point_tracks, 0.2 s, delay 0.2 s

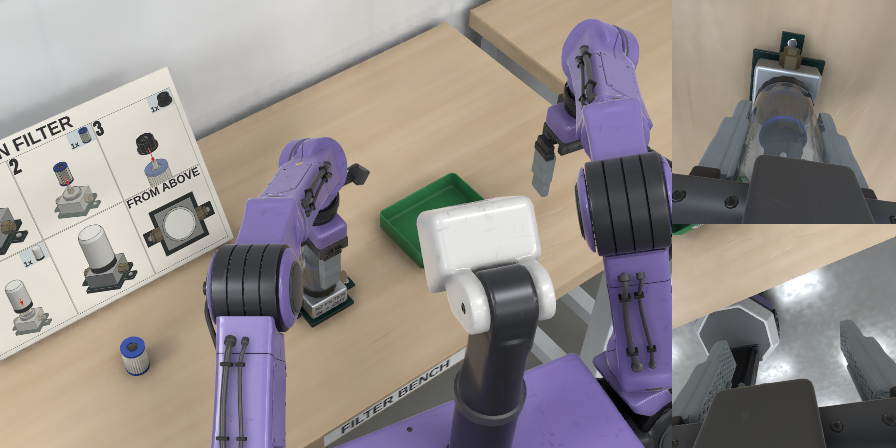R 329 -71 1443, 2 66 75, 92 -31 25, 94. L -28 61 1562, 1 66 75, -56 -62 55, 56. Base. Camera 1300, -2 -66 -75
0: (586.9, 107.4, 1.353)
1: (536.9, 184.2, 1.429)
2: (607.6, 159.6, 1.458)
10: (314.0, 210.1, 1.472)
11: (302.6, 247.8, 1.583)
12: (330.4, 280.0, 1.541)
base: (0.000, 0.000, 0.000)

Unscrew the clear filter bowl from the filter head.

0: (587.1, 107.6, 1.353)
1: (537.1, 184.4, 1.429)
2: (607.8, 159.7, 1.458)
10: (313.6, 210.2, 1.471)
11: (303.0, 243.5, 1.588)
12: (329.9, 284.6, 1.535)
